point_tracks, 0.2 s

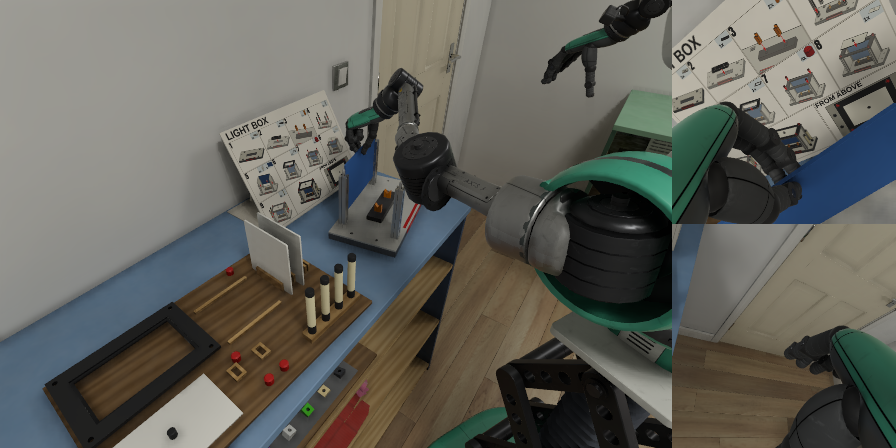R 561 -336 937, 1 80 60, -48 -53 70, 96, tips 15 -12 123, 21 106 124, 4 106 125, -13 107 122, -28 104 102. L 68 -205 1057, -3 79 61, 89 30 -34, 0, tips 15 -39 124, 23 -54 125, 6 -53 125, -10 -43 56, -22 -42 51. Base. Camera 1554, -1 -80 -60
0: (585.3, 29.8, 0.865)
1: (588.9, 91.1, 0.896)
2: (545.8, 78.0, 0.978)
3: (0.015, -0.012, 0.123)
4: (0.021, 0.106, 0.124)
5: (0.004, 0.106, 0.125)
6: (-0.013, 0.107, 0.122)
7: (-0.028, 0.104, 0.102)
10: (363.3, 105.3, 0.984)
11: (363.3, 149.0, 1.054)
12: (356.6, 147.3, 1.061)
13: (0.015, -0.039, 0.124)
14: (0.023, -0.054, 0.125)
15: (0.006, -0.053, 0.125)
16: (-0.010, -0.043, 0.056)
17: (-0.022, -0.042, 0.051)
base: (0.000, 0.000, 0.000)

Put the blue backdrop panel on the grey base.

0: (585.6, 29.7, 0.864)
1: (589.1, 91.0, 0.896)
2: (546.0, 77.8, 0.977)
10: (363.4, 110.8, 0.992)
11: (363.4, 153.8, 1.062)
12: (356.8, 152.1, 1.069)
13: (0.015, -0.052, 0.119)
14: (0.022, -0.048, 0.123)
15: (0.005, -0.045, 0.121)
16: (-0.011, -0.042, 0.056)
17: (-0.021, -0.042, 0.051)
